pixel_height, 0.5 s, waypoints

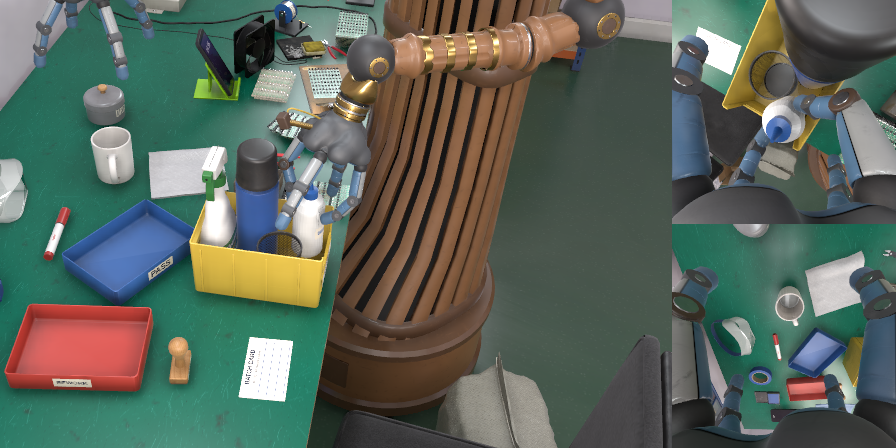R -410 801 1368, -2 100 -1, 61 0 -80, 195, tips 0 -110 179, 109 0 179, 0 109 179, -109 0 179. L 11 939 1089, -32 91 -28, -87 -17 46, 47, tips 0 30 179, 119 0 176, -1 -36 180, -119 0 176. Camera 1096, 4 67 74, 100 -6 0

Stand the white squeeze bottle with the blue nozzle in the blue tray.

R095044295 L308150257500500500485t500492497i496500501m501514494r502500501
